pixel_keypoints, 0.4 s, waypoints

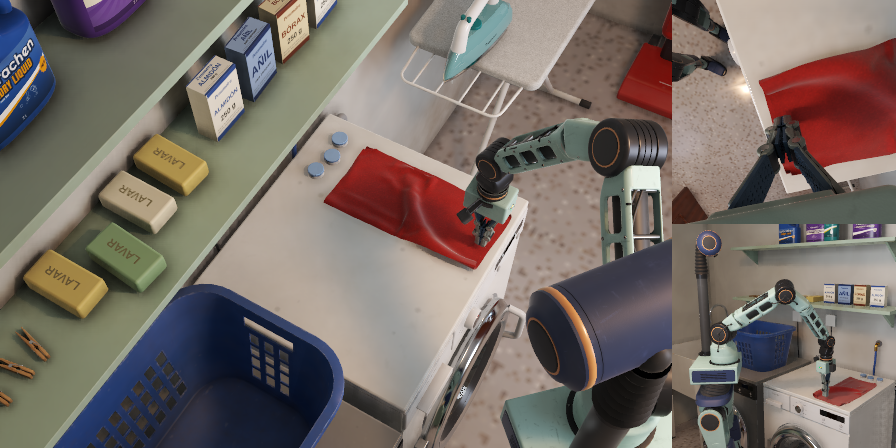R 325 29 1871, 3 55 83, -85 -43 32, 0. Camera 2478, -4 -55 -83

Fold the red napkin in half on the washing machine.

R650472504653525501634511506
